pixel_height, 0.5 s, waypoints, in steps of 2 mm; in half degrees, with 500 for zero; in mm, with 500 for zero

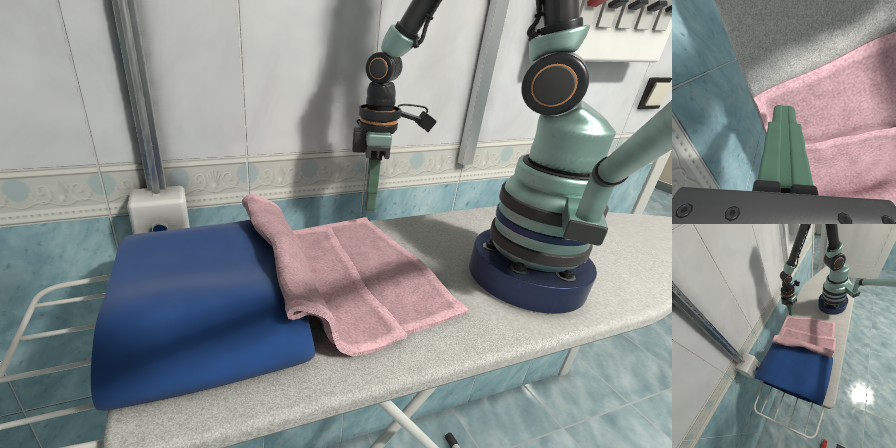R 79 304 656, 0 100 0, -1 0 -100, 0. Camera 1244, 2 47 88, 100 -5 0

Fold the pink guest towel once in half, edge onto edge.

R369222448497500496500
